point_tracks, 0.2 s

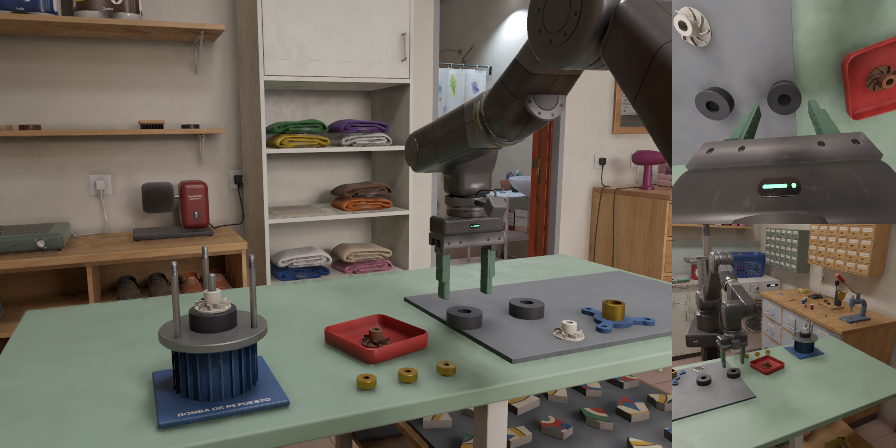R 210 105 918, 2 99 15, -94 7 -34, 69. Camera 318, -1 -99 -16
0: (465.7, 214.4, 0.900)
1: (487.5, 284.6, 0.933)
2: (440.4, 290.5, 0.903)

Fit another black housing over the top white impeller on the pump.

0: (466.3, 221.1, 0.902)
1: (487.4, 291.1, 0.935)
2: (440.5, 296.8, 0.905)
